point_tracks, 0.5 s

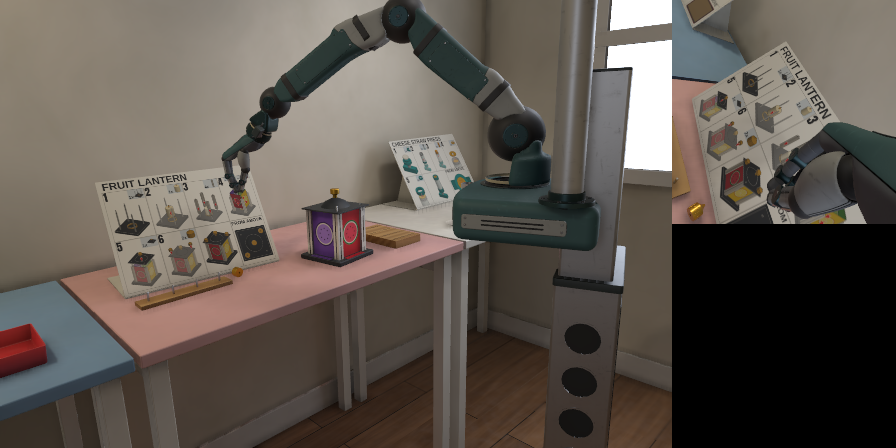R -248 -94 1296, 5 97 24, -94 -3 34, 0, tips 15 44 124, 21 54 125, 4 50 125. Base. Camera 437, -4 -97 -24
0: (234.0, 139.5, 1.267)
1: (242.1, 186.5, 1.292)
2: (235.4, 186.4, 1.299)
3: (0.015, 0.044, 0.124)
4: (0.021, 0.054, 0.125)
5: (0.004, 0.050, 0.125)
base: (0.000, 0.000, 0.000)

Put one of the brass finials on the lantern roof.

0: (221.4, 140.8, 1.237)
1: (230.1, 188.8, 1.263)
2: (223.0, 188.8, 1.269)
3: (0.016, 0.051, 0.122)
4: (0.020, 0.049, 0.124)
5: (0.004, 0.048, 0.124)
